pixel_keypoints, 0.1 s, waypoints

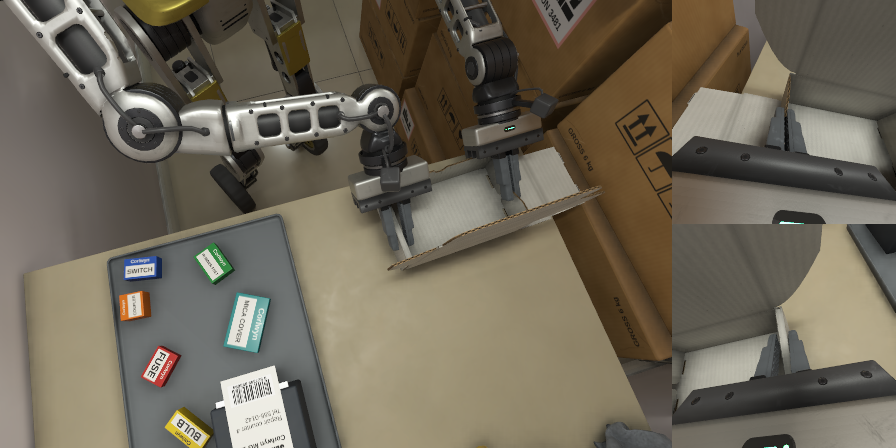R 103 24 608, 25 88 41, -95 31 -8, 15. L 292 -54 639, 26 93 26, -95 29 -9, 3. Base. Camera 642, 1 -27 -96

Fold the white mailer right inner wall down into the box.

R548420516567520514552527517 L662344501667453502677449501 B500500500
